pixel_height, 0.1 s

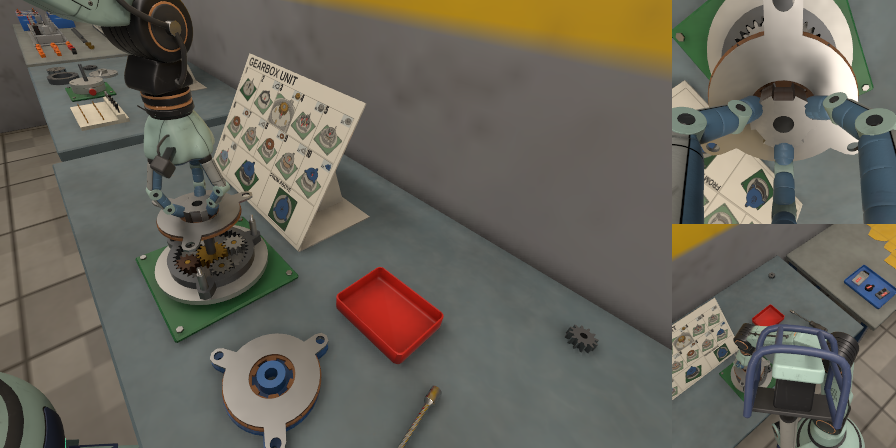R -214 322 449, 0 100 0, -93 0 36, 36, tips 0 -26 146, 22 13 146, -22 13 146. Base. Camera 465, 2 62 78, 100 -3 0

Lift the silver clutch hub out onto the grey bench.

R185183158500500500485t500532482i462478470m540477468
